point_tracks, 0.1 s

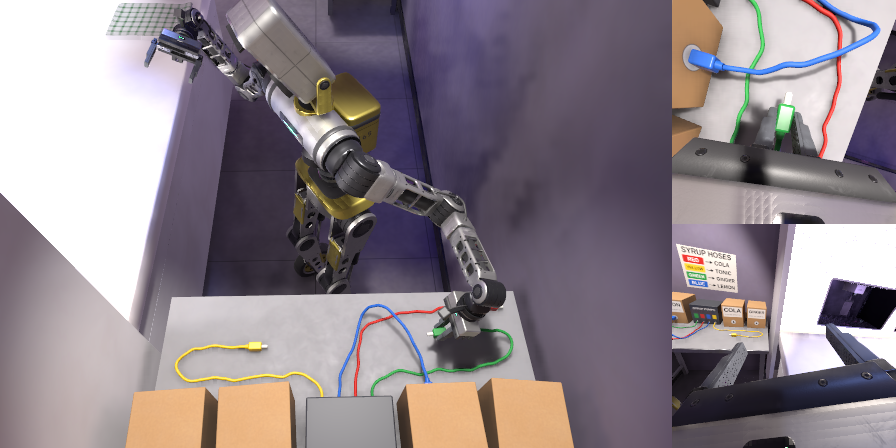R -463 -429 1295, -13 87 -48, -92 -29 -26, 110. L 278 285 1229, -37 59 71, -12 -79 59, 21. Base. Camera 1272, 1 -55 -84
0: (181.4, 40.1, 1.353)
1: (192.1, 77.8, 1.312)
2: (144.8, 60.3, 1.278)
10: (466.0, 309.8, 1.144)
11: (438.0, 323.5, 1.242)
12: (441.9, 337.9, 1.217)
base: (0.000, 0.000, 0.000)

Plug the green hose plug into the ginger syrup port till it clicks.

0: (181.3, 40.1, 1.353)
1: (192.1, 77.9, 1.312)
2: (144.7, 60.4, 1.278)
10: (451.6, 301.1, 1.120)
11: (426.4, 323.4, 1.206)
12: (429.2, 330.3, 1.193)
